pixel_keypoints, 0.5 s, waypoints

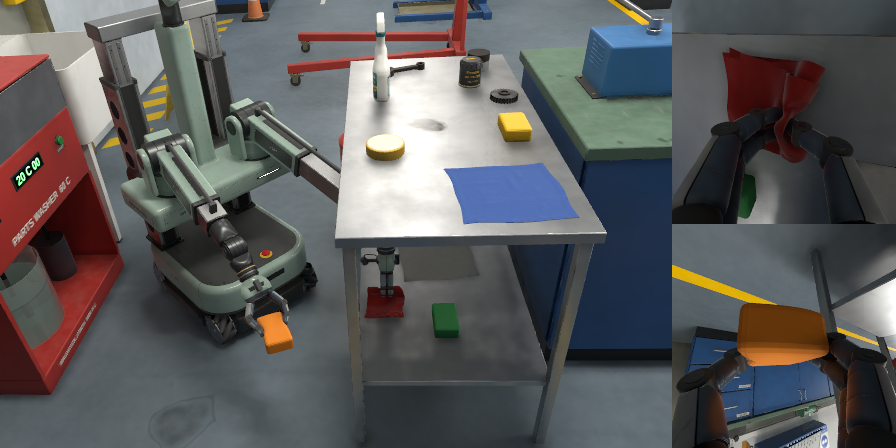R -176 285 1587, 47 87 -13, 81 -38 44, 56, tips 0 -41 146, 12 35 147, -12 30 147. L 167 222 1843, 5 92 39, 6 -40 92, 0, tips 0 6 145, 12 -9 146, -12 -9 146. Camera 1553, -6 -82 -57

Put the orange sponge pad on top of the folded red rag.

R418592499428655502447641498t500509499i500493499m500494499 L549550508549597509550601509t500491496i500506498m500508497
